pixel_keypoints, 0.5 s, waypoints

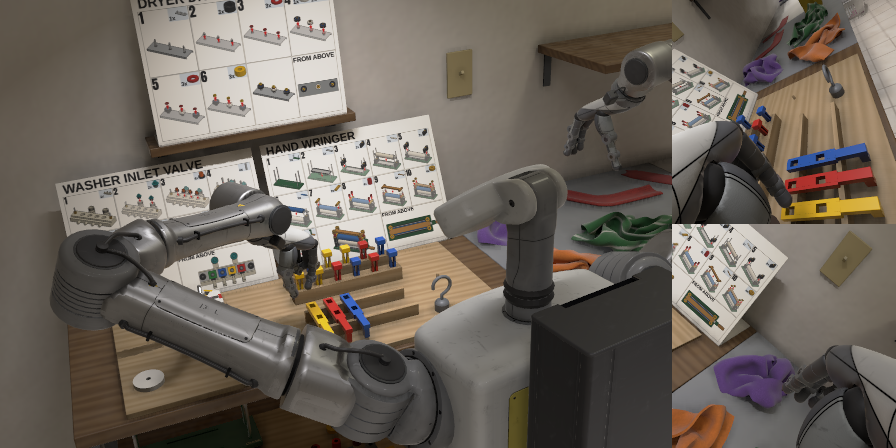R 528 -139 1564, 8 90 42, -46 -34 82, 104, tips 9 -10 133, 25 112 135, 7 113 135, -11 113 131. L -66 118 1425, 7 89 44, -68 37 -64, 8, tips 16 -33 134, 17 -68 135, 7 -47 80, -11 -43 71. Base. Camera 826, -8 -90 -42

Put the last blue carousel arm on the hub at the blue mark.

R757315500 L518531512518618515529613506t500500500i499501500m500500500r500499500 B500500500
